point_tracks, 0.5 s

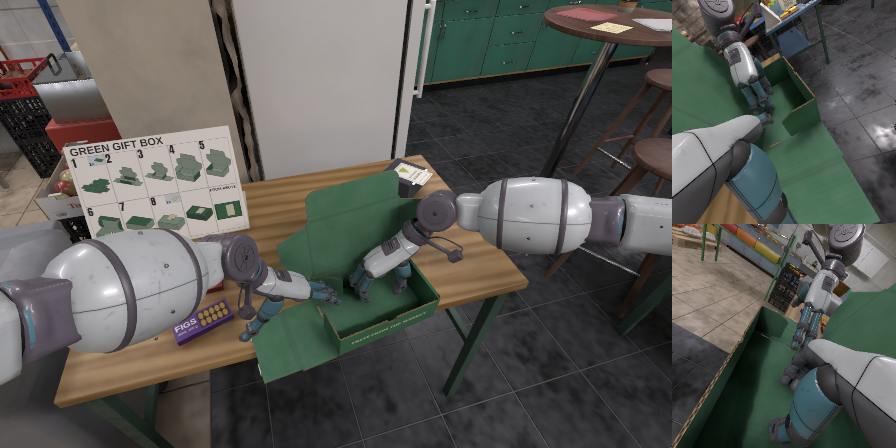R 111 164 852, 1 73 68, -98 14 -13, 56, tips 22 20 154, 30 96 155, 6 97 154. L -110 217 778, -14 78 61, -85 22 -47, 119, tips 24 37 141, 38 -177 119, 7 -186 130. Base. Camera 1505, -1 -73 -68
0: (384.5, 257.3, 0.770)
1: (395.3, 287.4, 0.857)
2: (365.3, 292.6, 0.847)
3: (0.022, 0.020, 0.154)
4: (0.030, 0.096, 0.155)
5: (0.006, 0.097, 0.154)
10: (288.9, 283.9, 0.705)
11: (256.0, 331.6, 0.745)
12: (313.3, 309.6, 0.811)
13: (0.024, 0.037, 0.141)
14: (0.038, -0.177, 0.119)
15: (0.007, -0.186, 0.130)
base: (0.000, 0.000, 0.000)

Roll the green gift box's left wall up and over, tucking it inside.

0: (385.7, 262.6, 0.783)
1: (395.1, 292.1, 0.869)
2: (366.1, 296.9, 0.858)
3: (0.020, 0.022, 0.154)
4: (0.030, 0.097, 0.155)
5: (0.006, 0.096, 0.154)
10: (288.9, 283.3, 0.709)
11: (256.1, 330.9, 0.749)
12: (313.2, 309.1, 0.815)
13: (0.023, 0.038, 0.140)
14: (0.038, -0.177, 0.120)
15: (0.003, -0.192, 0.122)
